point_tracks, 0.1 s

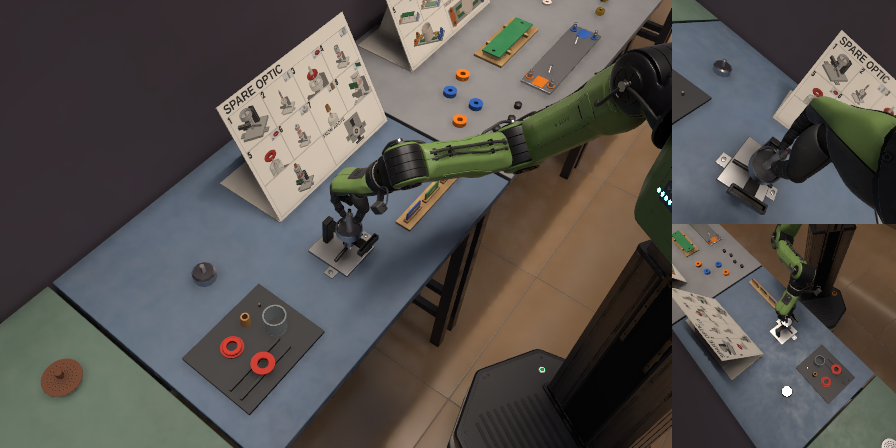R 26 -19 1295, 0 61 79, -83 -44 34, 8, tips 15 29 125, 16 60 126, 6 44 70, -10 41 63. Base. Camera 1157, 0 -61 -79
0: (348.8, 173.7, 1.200)
1: (353.7, 216.4, 1.290)
2: (342.1, 210.4, 1.300)
3: (0.015, 0.029, 0.125)
4: (0.016, 0.060, 0.126)
5: (0.006, 0.044, 0.070)
6: (-0.010, 0.041, 0.063)
base: (0.000, 0.000, 0.000)

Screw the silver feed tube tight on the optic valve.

0: (348.7, 173.6, 1.200)
1: (353.0, 216.0, 1.291)
2: (342.6, 210.6, 1.299)
3: (0.004, 0.032, 0.125)
4: (0.026, 0.057, 0.126)
5: (0.006, 0.044, 0.069)
